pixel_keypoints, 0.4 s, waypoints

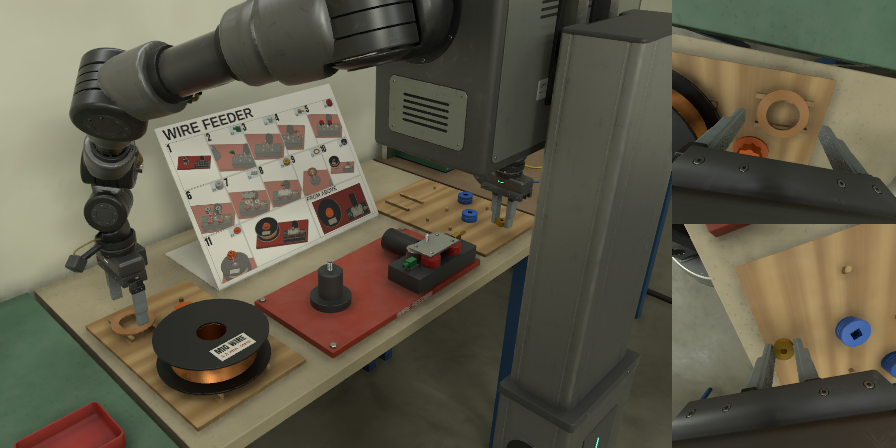R 398 -10 1501, 1 89 46, -66 -34 67, 26. L -391 153 1182, 1 89 46, -66 -34 67, 102. Base. Camera 731, -1 -89 -46

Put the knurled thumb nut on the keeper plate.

R657391460655465467648462455 L283536500
